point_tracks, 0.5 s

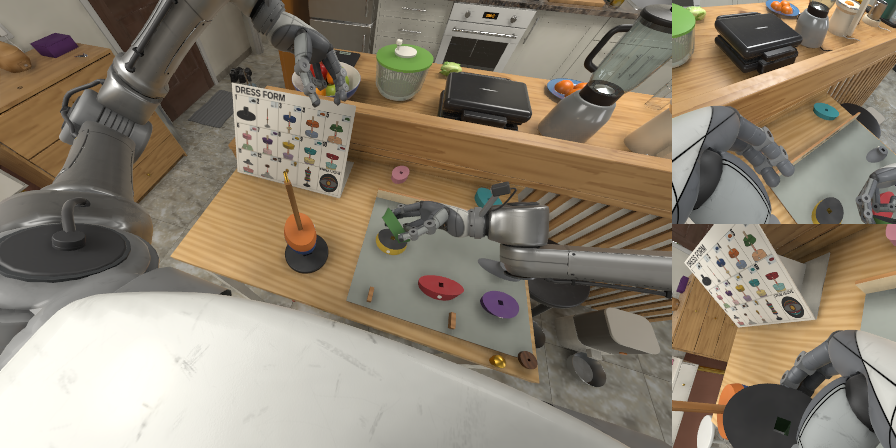R 136 4 509, -94 33 -3, -18 -44 88, 59, tips 12 9 134, 25 84 135, 7 84 135, -11 44 71. L -16 -259 458, 32 91 26, -68 41 -60, 51, tips 13 -17 134, 25 -85 136, 6 -84 135, -11 -43 72. Base. Camera 656, 0 -52 -86
0: (444.1, 207.5, 0.513)
1: (402.7, 233.1, 0.475)
2: (388.1, 217.5, 0.544)
3: (0.012, 0.009, 0.134)
4: (0.025, 0.084, 0.135)
5: (0.007, 0.084, 0.135)
6: (-0.011, 0.044, 0.071)
10: (306.3, 28.5, 0.426)
11: (314.3, 96.9, 0.436)
12: (338.8, 94.4, 0.479)
13: (0.013, -0.017, 0.134)
14: (0.025, -0.085, 0.136)
15: (0.006, -0.084, 0.135)
16: (-0.011, -0.043, 0.072)
base: (0.000, 0.000, 0.000)

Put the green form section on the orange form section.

0: (442.6, 212.6, 0.527)
1: (404.7, 219.1, 0.467)
2: (389.7, 211.8, 0.527)
3: (0.014, 0.020, 0.133)
4: (0.024, 0.075, 0.134)
5: (0.006, 0.082, 0.134)
6: (-0.011, 0.043, 0.070)
10: (336.8, 73.5, 0.472)
11: (342.6, 128.8, 0.455)
12: (367.6, 126.8, 0.494)
14: (0.026, -0.084, 0.136)
